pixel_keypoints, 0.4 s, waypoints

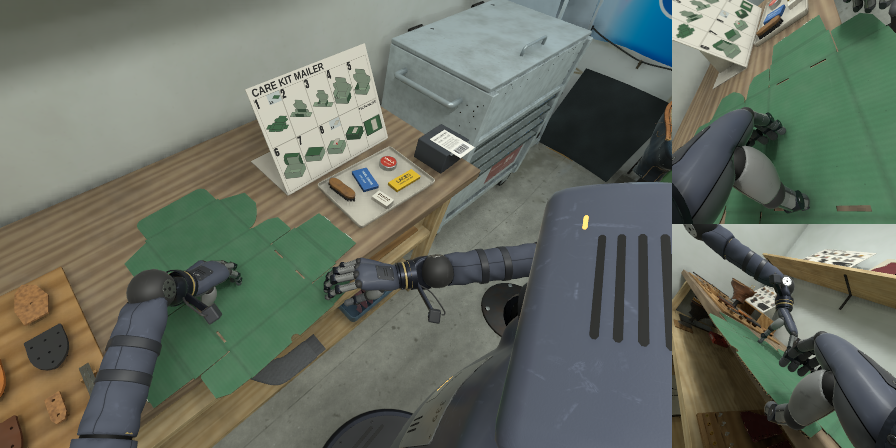R 9 165 805, -73 48 48, -68 -41 -61, 50, tips 15 16 125, 21 80 125, 4 81 125, -12 82 122, -27 84 109. L -252 164 806, -3 62 79, -44 70 -56, 83, tips 15 3 125, 21 -95 126, 4 -96 125, -12 -96 122, -28 -96 106. Base. Camera 1578, 4 -63 -78

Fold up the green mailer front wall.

R539600518506639509485627497t500498500i500500500m500499500r500500500l500499500 L375574523372642520404587521t500499500i500501500m500500500r500500500l500500500 B500500500
